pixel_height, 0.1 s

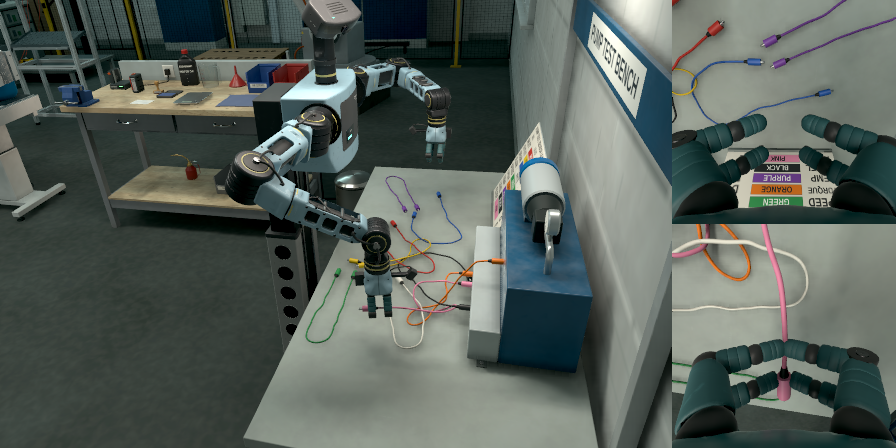R 53 829 991, 2 100 0, -1 0 -100, 0, tips 19 -5 107, 19 6 107, -19 12 107, -19 -12 107. L 296 732 1659, 0 100 0, 26 0 97, 29, tips 19 23 109, 19 -23 110, -19 -23 110, -19 23 110. Base. Camera 917, -3 50 87, 100 6 0

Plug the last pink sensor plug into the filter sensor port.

R380308101500500501500t500512490i500482482m500482483r500519482 L435161185500500500501t500501499i500500500m500500500r500500500 B500500500
